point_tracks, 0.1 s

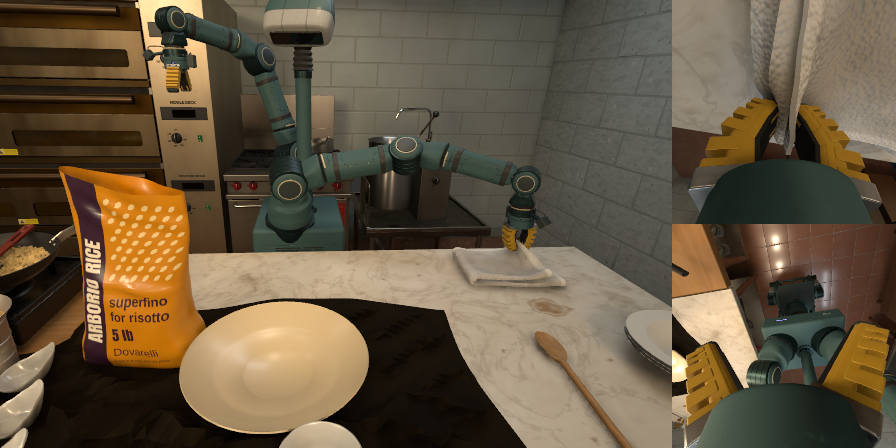R -483 -410 1150, -2 93 36, -8 -36 93, 87. L 530 62 1086, 5 93 37, -100 7 -6, 10. Camera 490, 2 -93 -36
0: (173.7, 48.0, 1.106)
1: (173.6, 91.3, 1.100)
2: (184.4, 90.2, 1.199)
10: (521.6, 205.4, 1.042)
11: (511.1, 244.6, 1.085)
12: (520.9, 243.8, 1.087)

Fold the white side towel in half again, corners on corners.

10: (521.5, 204.9, 1.041)
11: (511.1, 244.1, 1.084)
12: (520.6, 243.3, 1.086)
